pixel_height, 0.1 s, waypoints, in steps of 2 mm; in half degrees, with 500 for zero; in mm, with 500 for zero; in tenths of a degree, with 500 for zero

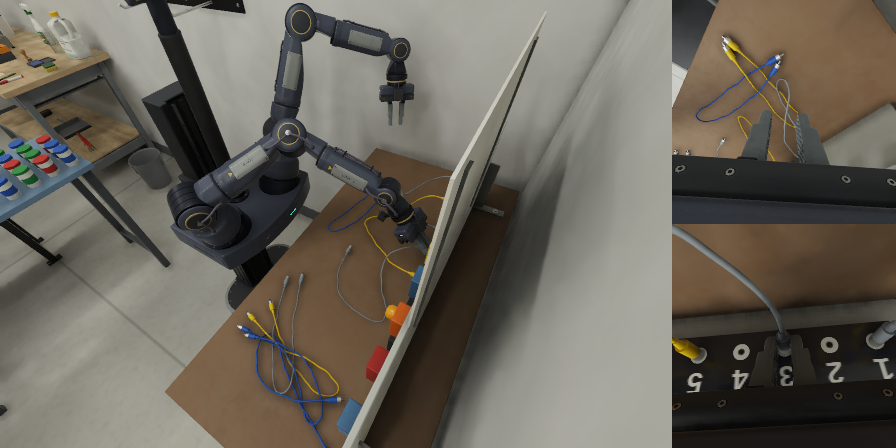R 232 767 548, 55 76 -35, 54 0 84, 13. L 177 596 990, 1 96 -29, 100 0 4, 25. Base. Camera 1652, -5 76 65, 100 6 0

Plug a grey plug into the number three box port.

R425247443500499500488 L394120528500500500500 B500500500
